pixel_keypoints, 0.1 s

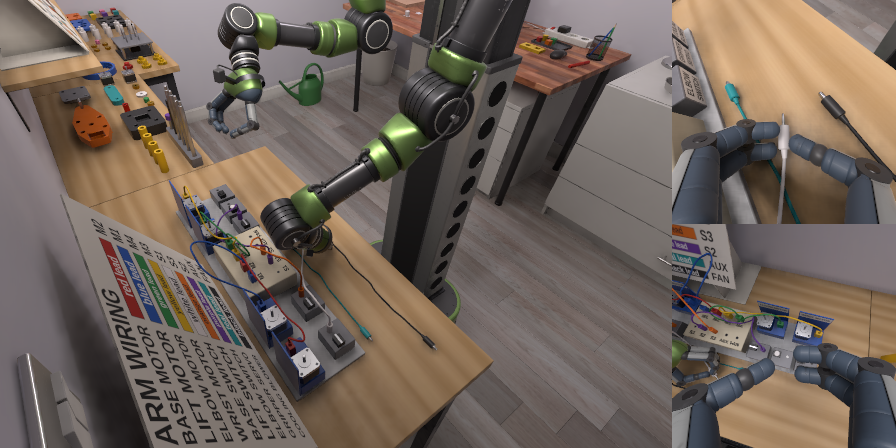R -247 -200 877, -40 89 21, -82 -45 35, 18, tips 0 -18 129, 12 17 131, -12 17 131. L -82 46 951, -25 14 96, 96 20 22, 9, tips 0 13 129, 12 -13 131, -12 -14 130. Base. Camera 1502, 2 -72 -70

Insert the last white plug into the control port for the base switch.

R409290500398372499384361501t500500500i500500500m500500500 L475520502470528501462526502t500496501i500505500m500505500 B500500500
